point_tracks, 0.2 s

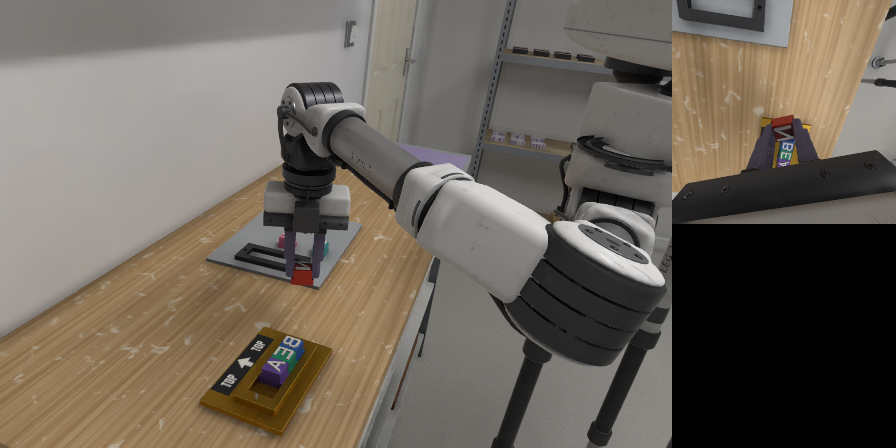R -47 61 694, -8 90 44, 100 6 7, 25. Camera 463, 9 -90 -43
0: (306.9, 187.9, 0.642)
1: (286.1, 265.5, 0.692)
2: (317.9, 267.1, 0.696)

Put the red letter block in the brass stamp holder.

0: (295.6, 199.9, 0.601)
1: (276.9, 280.6, 0.654)
2: (305.9, 284.3, 0.652)
